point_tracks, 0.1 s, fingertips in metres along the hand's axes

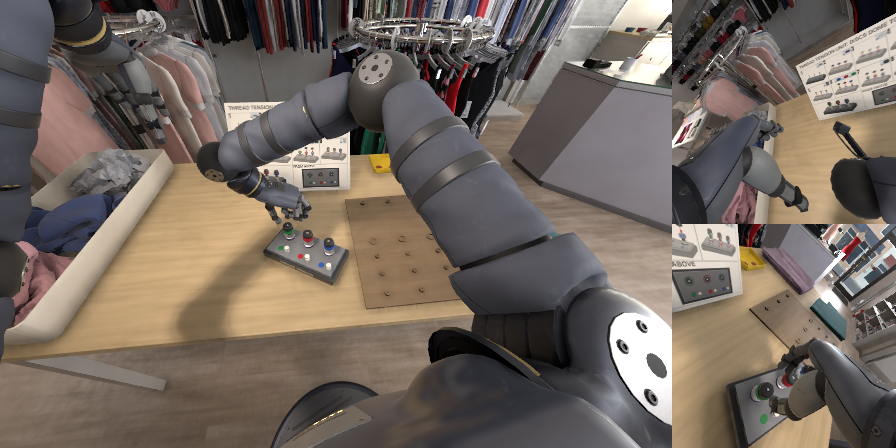R -124 -18 593, 0 67 74, 95 -22 20, 42, tips 15 19 125, 24 75 126, 7 75 126, -10 40 66, -21 39 60. L -305 -176 388, 0 67 74, 47 65 -59, 96, tips 15 12 123, 21 -106 124, 4 -106 125, -13 -107 122, -28 -104 102. Base. Camera 545, 0 -67 -74
0: (280.2, 179.2, 0.504)
1: (276.6, 218.7, 0.587)
2: (299.8, 213.7, 0.599)
3 thumb: (0.015, 0.019, 0.125)
4 index: (0.024, 0.075, 0.126)
5 middle: (0.007, 0.075, 0.126)
6 ring: (-0.010, 0.040, 0.066)
7 little: (-0.021, 0.039, 0.060)
10: (106.3, 30.6, 0.299)
11: (158.8, 135.3, 0.353)
12: (158.5, 109.6, 0.422)
13 thumb: (0.015, 0.012, 0.123)
14 index: (0.021, -0.106, 0.124)
15 middle: (0.004, -0.106, 0.125)
16 ring: (-0.013, -0.107, 0.122)
17 little: (-0.028, -0.104, 0.102)
base: (0.000, 0.000, 0.000)

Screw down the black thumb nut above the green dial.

0: (281.4, 177.3, 0.500)
1: (277.4, 218.8, 0.579)
2: (301.0, 211.2, 0.598)
3 thumb: (0.015, 0.017, 0.125)
4 index: (0.024, 0.077, 0.126)
5 middle: (0.007, 0.077, 0.126)
10: (106.0, 30.0, 0.299)
11: (158.6, 135.0, 0.353)
12: (158.3, 109.2, 0.422)
